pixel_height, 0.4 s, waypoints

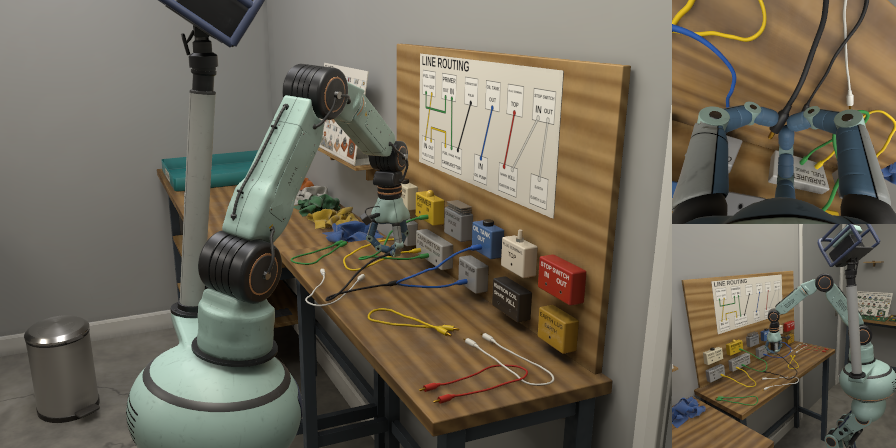R 124 600 1677, 3 100 1, -26 0 97, 9, tips 0 -16 132, 8 8 130, -8 8 129. Base. Camera 714, -1 29 96, 100 2 0

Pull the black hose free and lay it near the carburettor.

R403275055499504503491t500505497i499496498m501496498
